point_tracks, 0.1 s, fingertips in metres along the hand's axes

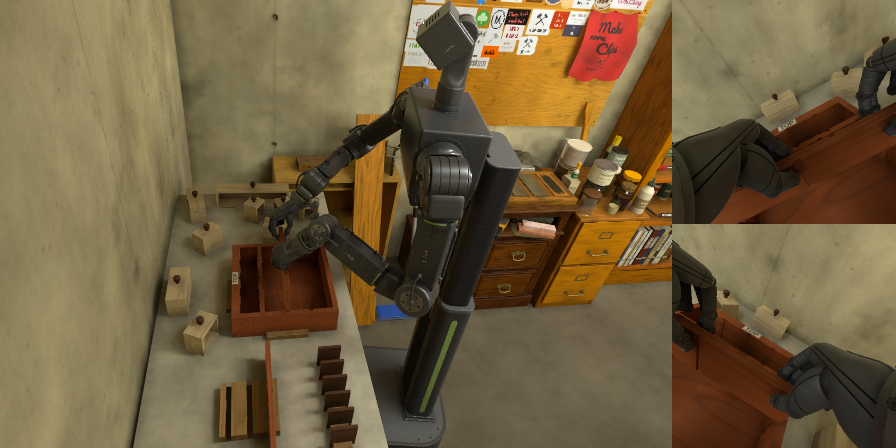R -172 38 1434, -8 91 40, -98 0 -19, 7, tips 12 29 104, 20 49 105, 5 49 105, -8 35 48, -18 34 44. L -155 115 1336, -15 60 79, 97 -8 24, 7, tips 13 -25 105, 22 -44 106, 5 -45 105, -8 -36 47, -18 -35 43. Base. Camera 1068, 9 -79 -61
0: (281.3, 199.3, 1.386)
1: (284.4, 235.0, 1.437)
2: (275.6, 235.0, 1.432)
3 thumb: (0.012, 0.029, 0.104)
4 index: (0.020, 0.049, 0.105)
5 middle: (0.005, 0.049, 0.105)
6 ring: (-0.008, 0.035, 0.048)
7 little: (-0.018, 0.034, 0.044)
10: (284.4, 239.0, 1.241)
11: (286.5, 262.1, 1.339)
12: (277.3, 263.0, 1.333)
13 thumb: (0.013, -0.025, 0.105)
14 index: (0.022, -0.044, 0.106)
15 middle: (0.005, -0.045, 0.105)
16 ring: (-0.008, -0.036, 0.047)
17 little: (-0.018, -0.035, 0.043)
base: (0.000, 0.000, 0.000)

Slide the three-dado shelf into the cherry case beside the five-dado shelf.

0: (281.2, 200.3, 1.388)
1: (283.2, 235.9, 1.439)
2: (276.8, 236.0, 1.435)
3 thumb: (0.014, 0.044, 0.099)
4 index: (0.018, 0.042, 0.103)
5 middle: (0.004, 0.042, 0.102)
6 ring: (-0.008, 0.034, 0.048)
10: (284.0, 239.6, 1.243)
11: (285.3, 262.8, 1.340)
12: (278.5, 263.6, 1.335)
13 thumb: (0.018, -0.045, 0.098)
14 index: (0.016, -0.030, 0.100)
15 middle: (0.005, -0.040, 0.103)
16 ring: (-0.008, -0.035, 0.047)
17 little: (-0.018, -0.034, 0.043)
